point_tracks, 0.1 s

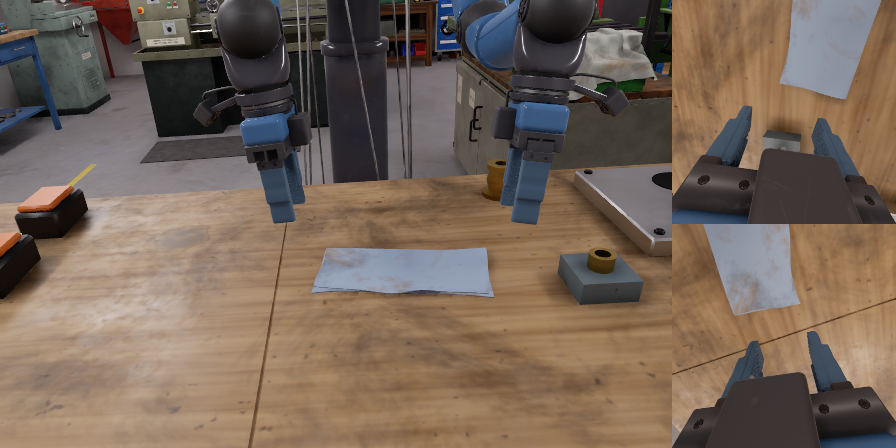R -63 -27 688, 17 91 38, -14 40 -91, 54. L 225 -24 640, -8 95 29, 15 -28 95, 72. Camera 402, -6 -89 -46
0: (267.7, 113.0, 0.643)
1: (293.5, 193.1, 0.722)
2: (281.1, 213.5, 0.655)
10: (537.0, 103.9, 0.605)
11: (511.4, 194.9, 0.684)
12: (525.3, 213.0, 0.596)

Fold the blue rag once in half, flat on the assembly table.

0: (263.4, 111.1, 0.642)
1: (292.8, 186.1, 0.740)
2: (273.1, 218.0, 0.637)
10: (543.0, 100.6, 0.602)
11: (514.8, 190.1, 0.692)
12: (533.1, 213.0, 0.584)
